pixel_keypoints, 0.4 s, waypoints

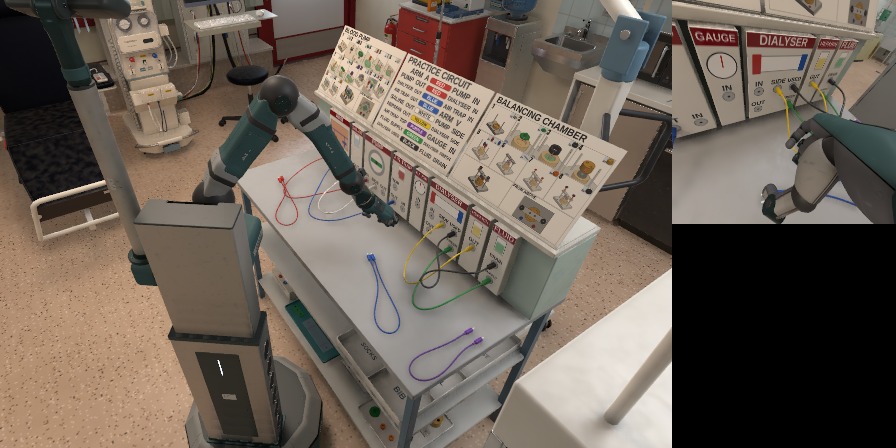R 148 -12 1504, -5 40 91, 92 37 -11, 40, tips 15 9 115, 15 84 116, 7 44 74. Base. Camera 1978, 0 -77 -64

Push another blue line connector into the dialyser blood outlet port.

R547470500535490499549497500t500500500m500500500 B500500434
